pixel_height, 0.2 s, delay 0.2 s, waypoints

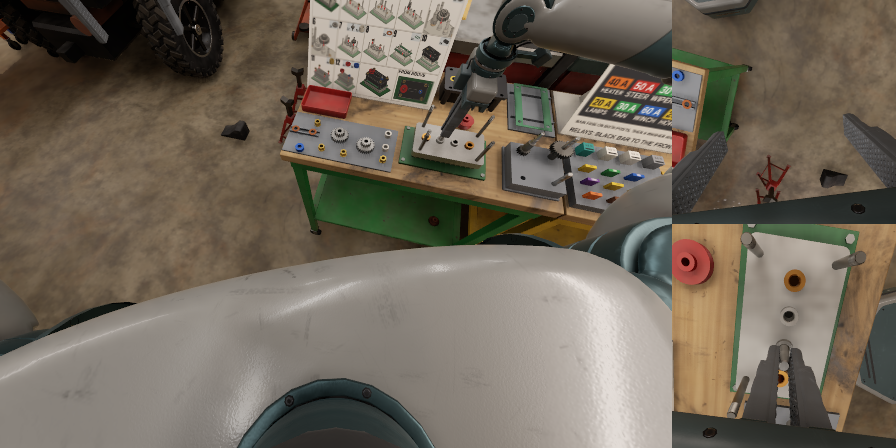R 298 472 452, -1 100 1, -24 0 -97, 11. L -369 260 490, 0 100 0, -98 0 -18, 128. Head -10 69. Camera 554, 0 93 36, 100 0 0

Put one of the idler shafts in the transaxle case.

R444131075499500498489 L137028294500500500500 E497497
